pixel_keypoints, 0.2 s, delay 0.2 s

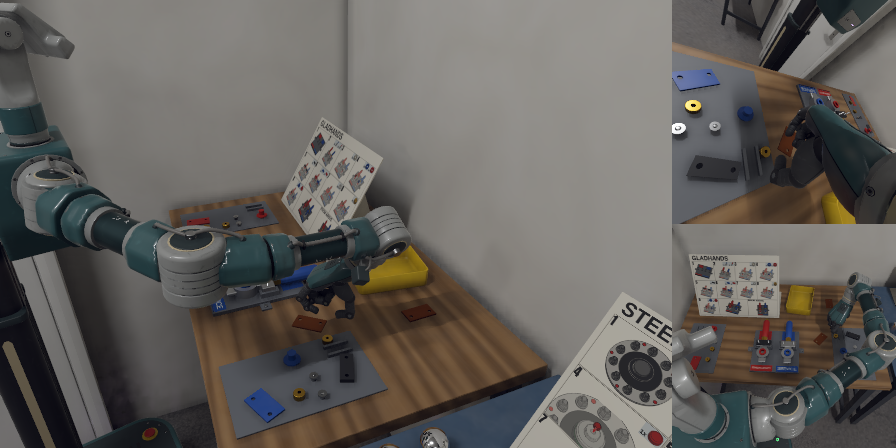R -18 180 921, 1 88 47, -96 -13 26, 20, tips 16 22 106, 17 70 107, 6 43 74, -10 40 65, -21 39 59. Base. Camera 1530, -1 -89 -46

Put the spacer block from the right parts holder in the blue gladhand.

R510599457522679461498678453t500499500i499502501m500500500r500500500l500500501 B500500500
